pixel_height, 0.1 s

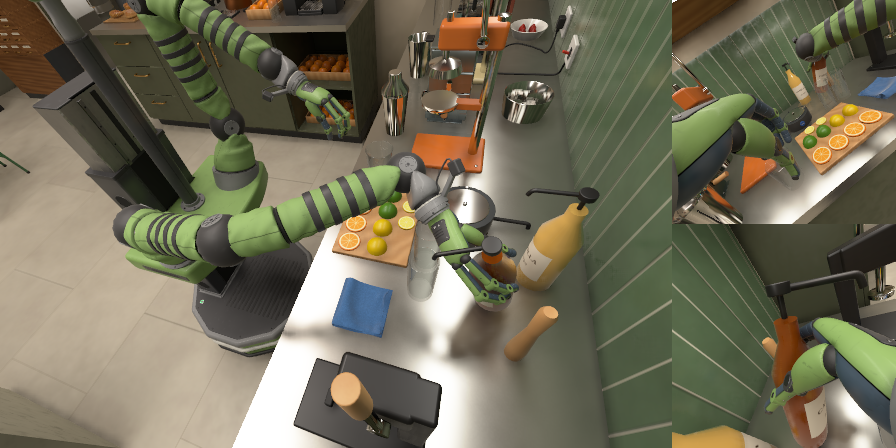R 232 527 294, 82 51 -27, -30 -1 -95, 65, tips 15 2 148, 23 78 144, 6 86 144. L -77 535 763, 35 91 -24, -75 42 51, 37, tips 15 -15 147, 23 -67 143, 6 -67 144. Camera 707, -11 77 63, 99 14 0

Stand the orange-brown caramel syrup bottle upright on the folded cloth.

R497277186496500507485t504519502i499476494m501488497 L334132172500500500501t500500500i500500500m500500500
